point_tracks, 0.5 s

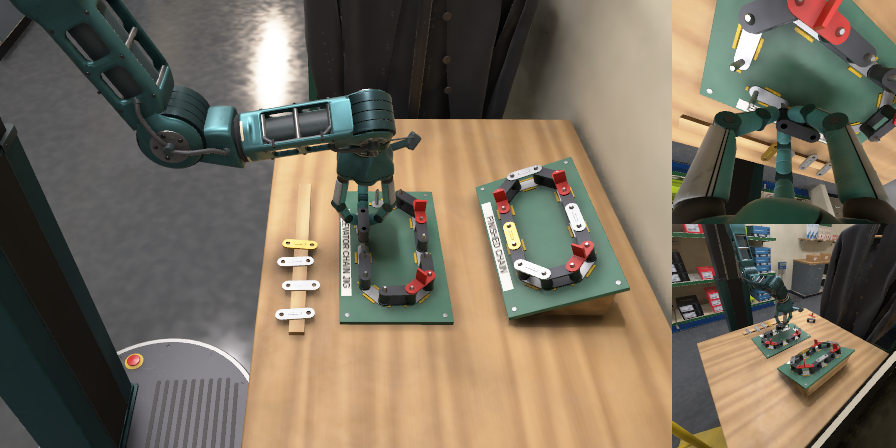R 46 -16 1010, 0 75 66, -1 66 -75, 13, tips 0 -15 151, 12 7 152, -13 7 151. Base. Camera 752, 1 -71 -70
0: (364.4, 155.1, 0.931)
1: (361.9, 207.2, 1.022)
2: (362.4, 219.8, 0.997)
3: (0.000, -0.015, 0.151)
4: (0.012, 0.007, 0.152)
5: (-0.013, 0.007, 0.151)
base: (0.000, 0.000, 0.000)

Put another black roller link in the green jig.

0: (364.3, 154.9, 0.930)
1: (361.7, 205.3, 1.025)
2: (362.4, 221.5, 0.993)
3: (0.000, -0.021, 0.151)
4: (0.018, 0.011, 0.152)
5: (-0.018, 0.010, 0.151)
